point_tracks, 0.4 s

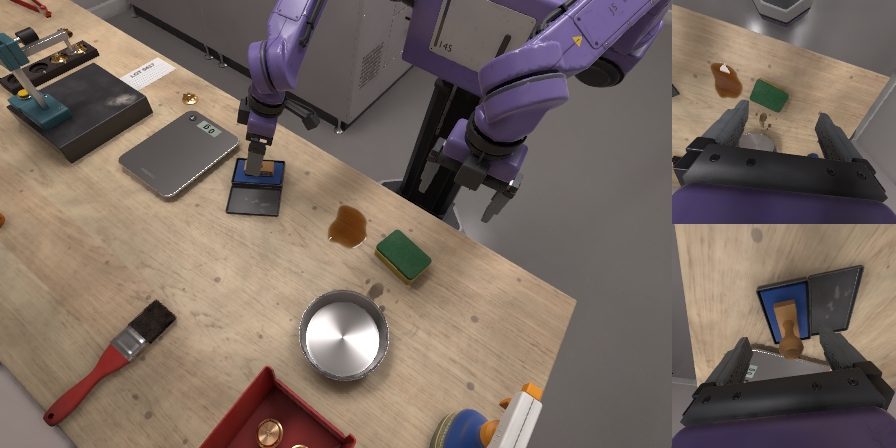R -166 -154 770, -31 50 81, -3 84 -54, 94. L 189 -43 570, -4 50 87, 86 46 -23, 94. Camera 647, 7 -54 -84
0: (264.6, 106.3, 0.673)
1: (259.6, 130.7, 0.801)
2: (251.6, 170.6, 0.739)
10: (487.3, 142.3, 0.466)
11: (491.3, 212.2, 0.557)
12: (422.9, 179.5, 0.583)

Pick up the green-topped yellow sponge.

0: (280.9, 55.8, 0.641)
1: (273.1, 89.4, 0.769)
2: (265.9, 127.6, 0.707)
10: (466.9, 185.3, 0.485)
11: (472.7, 215.3, 0.602)
12: (403.8, 209.1, 0.600)
